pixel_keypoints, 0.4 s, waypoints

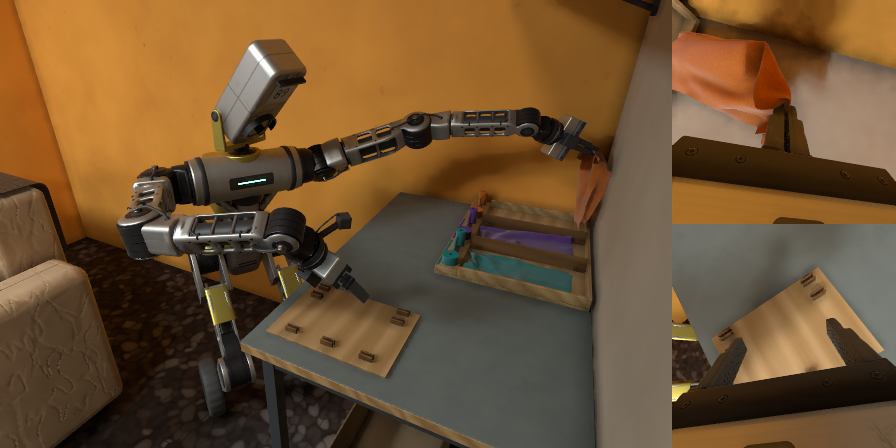R 17 121 829, 48 53 70, 64 33 -70, 100. L 700 -202 1125, 93 32 18, 37 -84 -40, 3. Base. Camera 1321, -1 -90 -44

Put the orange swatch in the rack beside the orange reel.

R476545500 L718376505757390502751405505 B500500500
